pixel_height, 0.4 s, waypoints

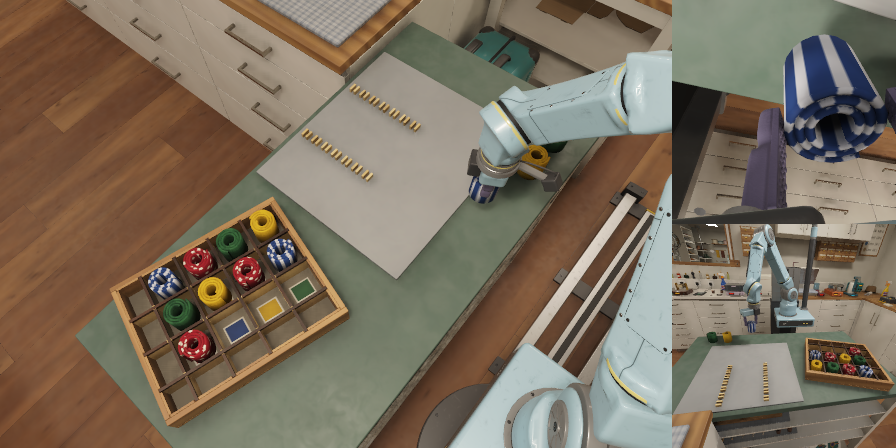R 218 767 443, 1 100 1, 22 -1 97, 53. Base. Camera 910, -6 89 44, 100 7 0

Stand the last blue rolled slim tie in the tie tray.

R412224144500500500494 B500500500
